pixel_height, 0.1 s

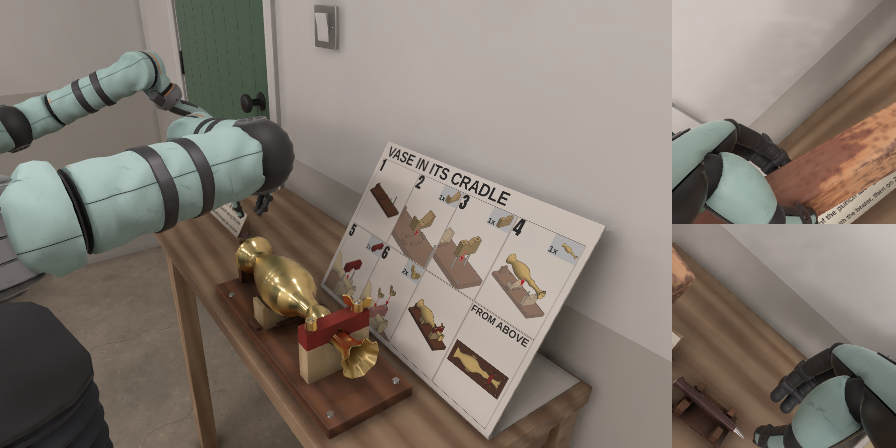R -175 404 900, -6 99 10, 85 -1 52, 22, tips 13 22 105, 17 57 106, 4 56 106. L -309 331 1090, 4 100 -7, -82 -1 -57, 31, tips 13 -17 105, 18 -61 105, 4 -62 105. Base. Camera 522, 0 44 90, 100 0 0

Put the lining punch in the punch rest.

R246207142496499499499t500500500 L219151186495498496485t503470490i499519495m500510497 B500500500
